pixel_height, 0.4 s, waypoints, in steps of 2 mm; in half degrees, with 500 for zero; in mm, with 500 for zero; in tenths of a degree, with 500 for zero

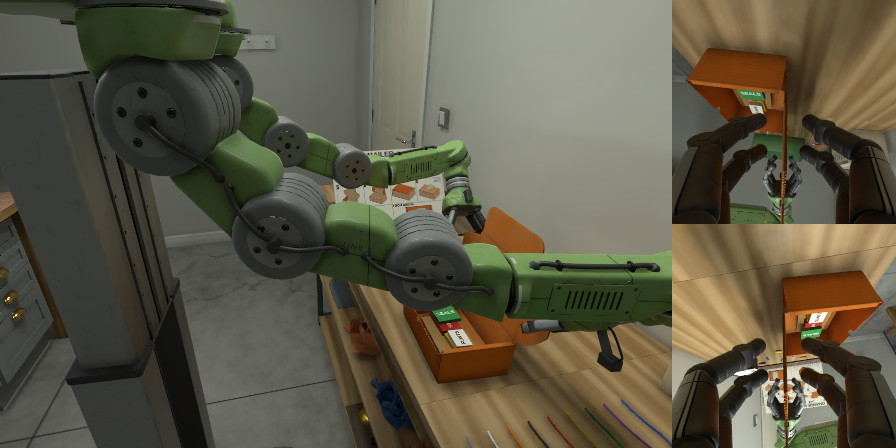R 362 439 538, -18 71 68, -98 -11 -15, 35, tips 18 -26 147, 18 26 147, -18 25 147, -18 -25 146. L 320 441 815, 2 72 -70, 98 11 14, 35, tips 19 26 147, 18 -26 147, -18 -26 147, -18 25 146. Base. Camera 1464, -1 42 91, 100 2 0

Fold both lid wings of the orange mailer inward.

R540317513500500500484t500509500i500491500m500491500r500509500 L467246512500500500484t500491500i500509500m500509500r500493500 B500500500
